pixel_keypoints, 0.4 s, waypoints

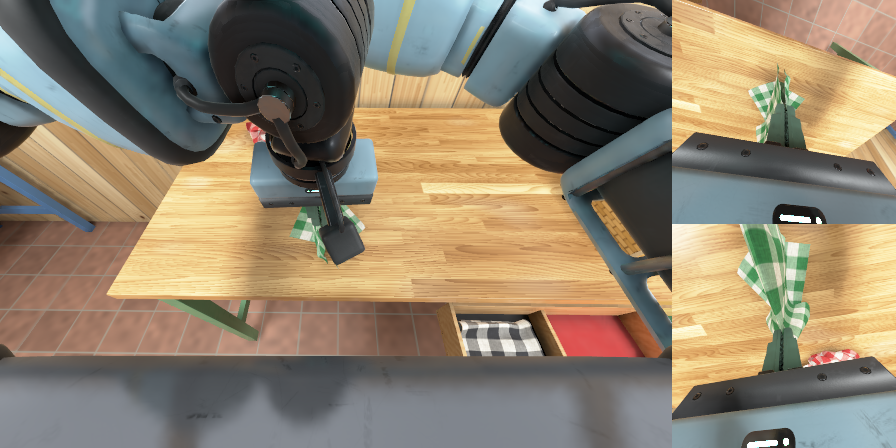R -29 -173 424, 0 55 84, -100 5 -3, 2. L -21 -11 310, -2 39 92, -100 4 -3, 2. Base. Head 0 55. Camera 1245, 0 -57 -82

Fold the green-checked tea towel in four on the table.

R479274555487374543480374543 L478396537479482525491481524
